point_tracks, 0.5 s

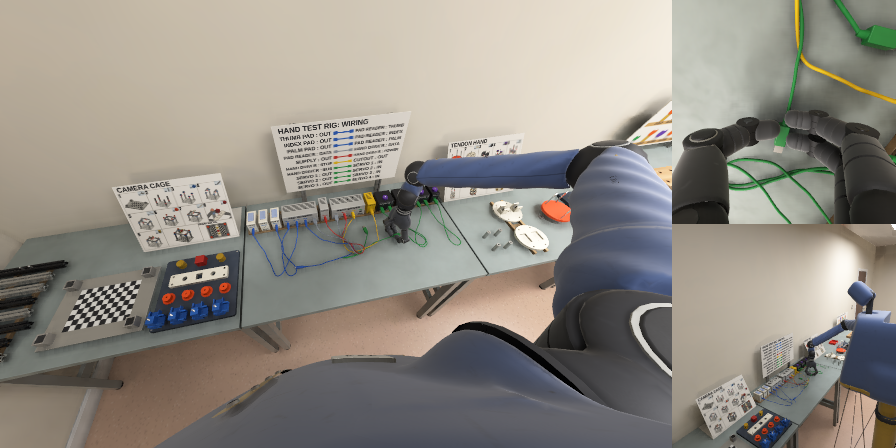R 276 55 1059, 0 61 79, -45 -70 55, 5, tips 0 -16 159, 15 10 159, -15 14 161. Base. Head -12 52. Camera 883, 0 -61 -79
0: (398.9, 218.8, 0.964)
1: (394.9, 236.7, 1.052)
2: (391.7, 232.8, 1.066)
3: (0.000, -0.016, 0.159)
4: (0.015, 0.010, 0.159)
5: (-0.015, 0.014, 0.161)
base: (0.000, 0.000, 0.000)
head: (-0.208, 0.907)

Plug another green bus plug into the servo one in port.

0: (404.1, 213.7, 0.950)
1: (399.2, 231.9, 1.040)
2: (396.5, 228.8, 1.050)
3: (0.000, -0.010, 0.155)
4: (0.015, 0.007, 0.158)
5: (-0.015, 0.006, 0.158)
